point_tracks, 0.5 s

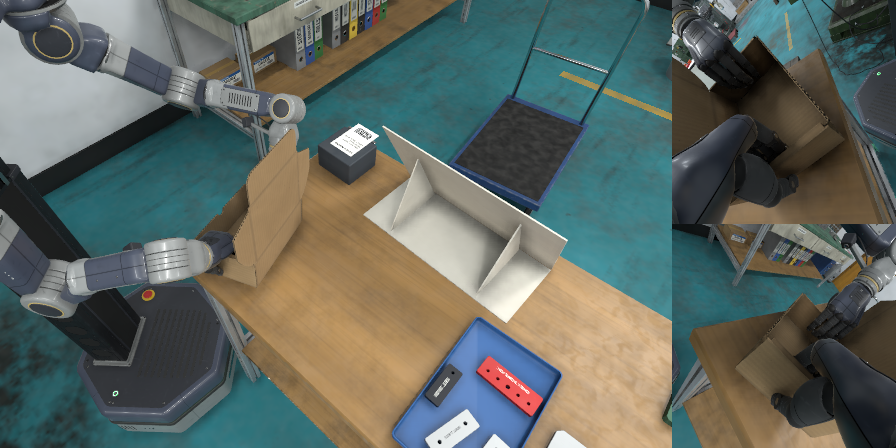R -248 94 931, 7 61 79, 22 -78 58, 3, tips 16 39 123, 22 57 126, 4 56 125, -13 55 121, -27 55 109. L -153 -51 1077, 8 64 76, 40 -72 56, 12, tips 15 -32 124, 21 -59 126, 4 -59 125, -12 -59 122, -28 -62 109. Base. Camera 1708, 0 -61 -79
0: (203.2, 234.0, 0.836)
1: (218.5, 271.0, 0.925)
2: (222.4, 262.1, 0.938)
3: (0.016, 0.039, 0.123)
4: (0.022, 0.057, 0.126)
5: (0.004, 0.056, 0.125)
6: (-0.013, 0.055, 0.121)
7: (-0.027, 0.055, 0.109)
10: (264.1, 167.3, 0.985)
11: (277.0, 198.3, 1.086)
12: (270.9, 207.2, 1.068)
13: (0.015, -0.032, 0.124)
14: (0.021, -0.059, 0.126)
15: (0.004, -0.059, 0.125)
16: (-0.012, -0.059, 0.122)
17: (-0.028, -0.062, 0.109)
base: (0.000, 0.000, 0.000)

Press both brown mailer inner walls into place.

0: (203.1, 234.1, 0.836)
1: (218.7, 270.4, 0.925)
2: (222.2, 262.7, 0.937)
3: (0.015, 0.069, 0.108)
4: (0.019, 0.031, 0.113)
5: (0.005, 0.046, 0.120)
6: (-0.012, 0.052, 0.120)
7: (-0.026, 0.053, 0.109)
10: (264.2, 167.2, 0.985)
11: (276.0, 199.9, 1.083)
12: (272.1, 205.4, 1.071)
13: (0.016, -0.049, 0.120)
14: (0.020, -0.048, 0.123)
15: (0.004, -0.051, 0.124)
16: (-0.012, -0.053, 0.121)
17: (-0.028, -0.052, 0.109)
